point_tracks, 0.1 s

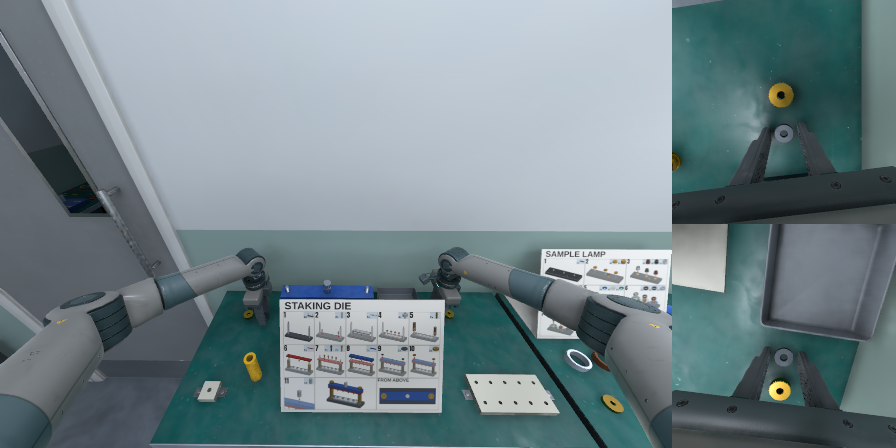R 358 328 845, 0 84 55, 0 -55 84, 42. L -259 331 840, 0 84 55, -1 -55 84, 42. Base. Camera 1551, 0 -84 -55
0: (441.8, 290.8, 0.780)
1: (436.6, 320.8, 0.819)
2: (430.5, 305.9, 0.871)
10: (257.4, 292.1, 0.775)
11: (265.6, 307.1, 0.866)
12: (261.2, 322.2, 0.814)
base: (0.000, 0.000, 0.000)

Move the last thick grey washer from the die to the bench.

0: (441.9, 289.9, 0.778)
1: (436.7, 320.0, 0.818)
2: (430.5, 305.1, 0.870)
10: (257.3, 291.9, 0.774)
11: (265.5, 306.9, 0.866)
12: (261.2, 322.0, 0.814)
